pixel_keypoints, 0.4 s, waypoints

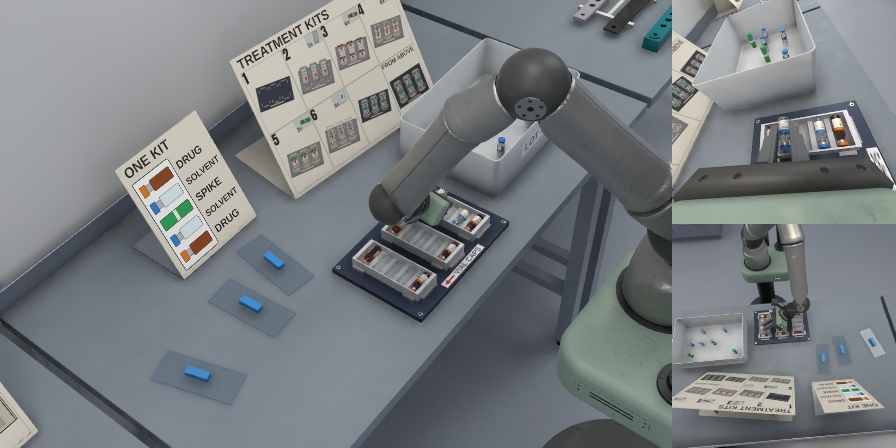R 187 -54 1769, 42 -8 90, 78 54 -32, 15. Camera 1312, -6 -69 -72

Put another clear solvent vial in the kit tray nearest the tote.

R576471508593460507605471508
